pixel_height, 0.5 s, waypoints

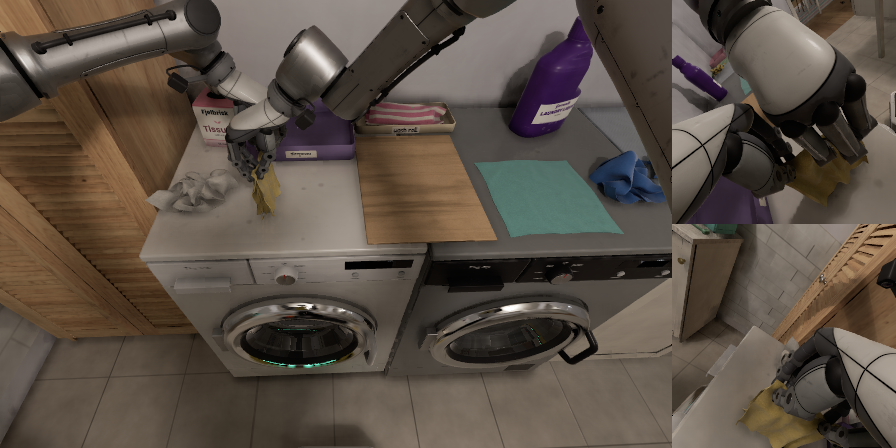R -152 406 483, -5 100 -1, -100 -5 3, 0, tips 18 46 133, 25 60 135, 7 61 135, -11 56 132. L -151 406 567, -5 100 0, -100 -5 3, 0, tips 18 -45 132, 26 -60 135, 6 -60 135, -11 -55 132. Base. Head 0 49. Camera 545, 0 76 66, 100 0 0

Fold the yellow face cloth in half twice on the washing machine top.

R247170143500500505500t501515494i498491497m500494498r500501500 L254143143500500506501t501485494i498511496m500505498r500501500 B500500500
